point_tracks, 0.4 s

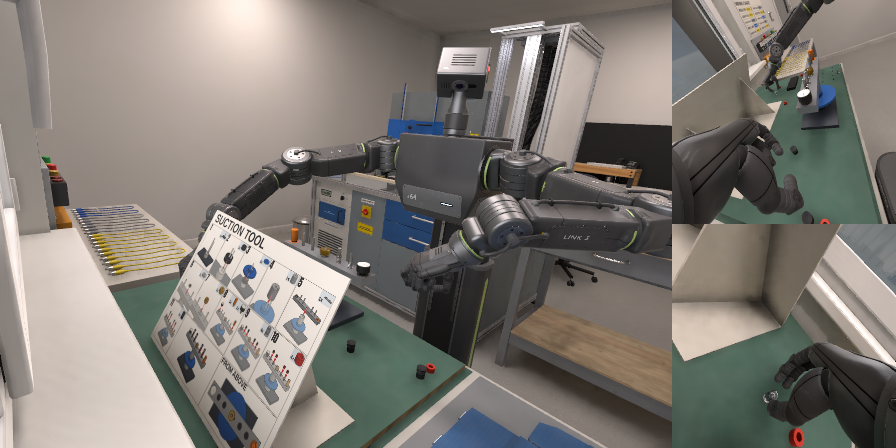R -350 170 881, -8 96 27, -51 19 -84, 22, tips 12 22 104, 20 56 105, 5 57 105, -8 34 56, -18 33 50. L 171 129 673, -2 86 51, 97 14 -19, 17, tips 14 -19 90, 14 -60 92, 5 -37 62, -8 -34 55, -18 -33 50. Base. Camera 1273, 8 -96 -27
0: (195.6, 245.5, 0.849)
1: (203.7, 287.3, 0.898)
2: (189.7, 293.2, 0.863)
3: (0.012, 0.022, 0.104)
4: (0.020, 0.056, 0.105)
5: (0.005, 0.057, 0.105)
6: (-0.008, 0.034, 0.056)
7: (-0.018, 0.033, 0.050)
10: (433.8, 237.6, 0.612)
11: (433.1, 291.4, 0.670)
12: (413.7, 288.1, 0.677)
13: (0.014, -0.019, 0.090)
14: (0.014, -0.060, 0.092)
15: (0.005, -0.037, 0.062)
16: (-0.008, -0.034, 0.055)
17: (-0.018, -0.033, 0.050)
base: (0.000, 0.000, 0.000)

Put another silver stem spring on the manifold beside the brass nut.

0: (195.5, 251.0, 0.853)
1: (203.5, 292.4, 0.902)
2: (189.5, 298.4, 0.867)
4: (0.020, 0.057, 0.105)
6: (-0.008, 0.033, 0.056)
10: (433.8, 237.7, 0.612)
11: (433.3, 291.4, 0.670)
12: (413.7, 288.1, 0.677)
13: (0.013, -0.019, 0.091)
